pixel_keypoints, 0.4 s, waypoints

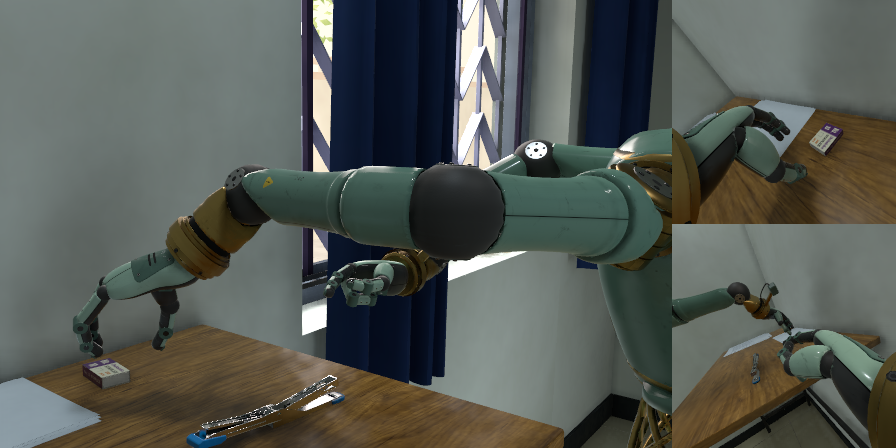R 41 98 823, 1 47 -88, -98 -19 -12, 0, tips 28 65 79, 24 92 102, 4 33 54. L -207 117 704, -21 87 44, 92 3 39, 46, tips 13 -10 104, 20 -69 105, 5 -69 105. Camera 291, 0 -99 -16

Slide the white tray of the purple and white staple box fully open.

R532569514546614502528614504t500501500i500499500m500500500 L299535528314661548246680526t500501500i500500500m500500500
